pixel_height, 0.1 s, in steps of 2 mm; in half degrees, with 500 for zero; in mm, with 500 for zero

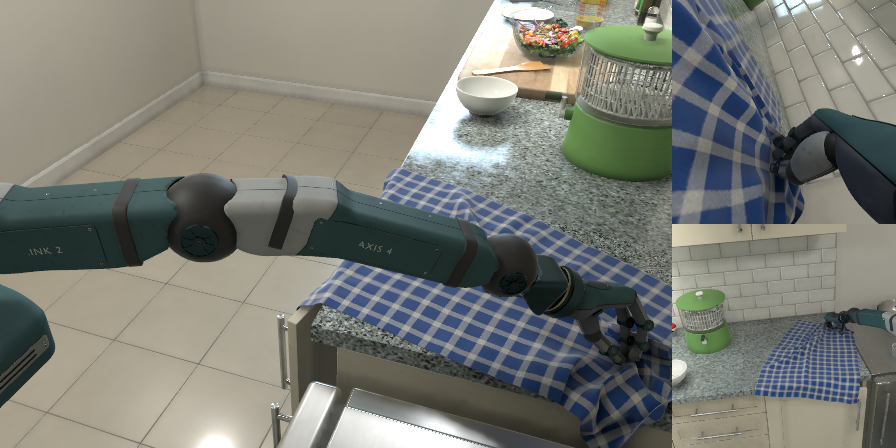R 388 596 600, 43 87 -25, 86 -31 40, 1, tips 15 39 124, 21 55 125, 4 55 125. Camera 1523, 0 55 84, 100 -1 0

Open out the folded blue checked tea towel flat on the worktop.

R625354462498499496501t500499501i500500500m500500500
